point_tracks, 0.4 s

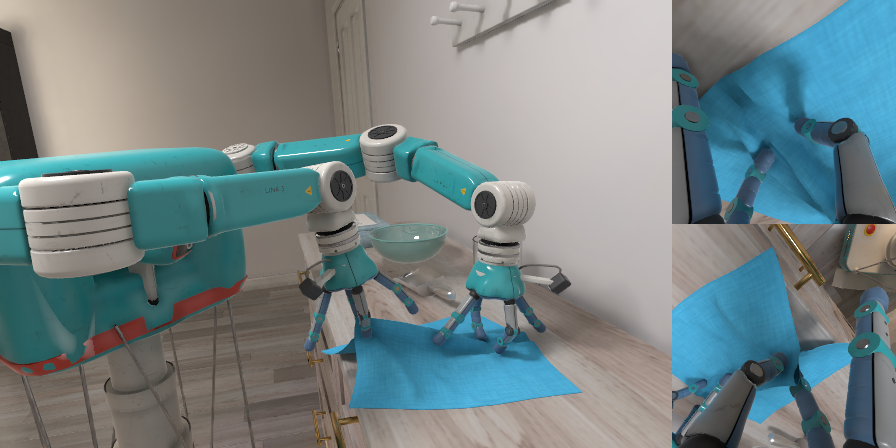R 42 151 654, 28 93 23, -21 -18 96, 0, tips 0 -5 125, 84 0 118, 0 8 125, -77 0 121. L 242 180 697, -3 98 18, 29 18 -94, 31, tips 0 22 123, 94 0 111, 0 -22 123, -92 0 112. Camera 1215, -9 -98 -20
0: (341.0, 250.7, 0.626)
1: (365.3, 328.4, 0.644)
2: (361.6, 322.9, 0.664)
3: (0.000, -0.005, 0.125)
4: (0.084, 0.000, 0.118)
5: (0.000, 0.008, 0.125)
6: (-0.077, 0.000, 0.121)
10: (496.1, 264.0, 0.676)
11: (499.6, 345.3, 0.673)
12: (479.6, 331.6, 0.721)
13: (0.000, 0.022, 0.123)
14: (0.094, 0.000, 0.111)
15: (0.000, -0.022, 0.123)
16: (-0.092, 0.000, 0.112)

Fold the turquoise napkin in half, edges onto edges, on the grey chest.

0: (340.9, 250.7, 0.626)
1: (365.3, 328.3, 0.644)
2: (361.6, 322.9, 0.664)
3: (0.000, 0.007, 0.119)
4: (0.086, 0.000, 0.117)
5: (0.000, -0.007, 0.117)
10: (495.3, 269.2, 0.678)
11: (499.5, 350.7, 0.673)
12: (478.6, 336.4, 0.723)
14: (0.095, 0.000, 0.109)
15: (0.000, -0.023, 0.123)
16: (-0.096, 0.000, 0.108)
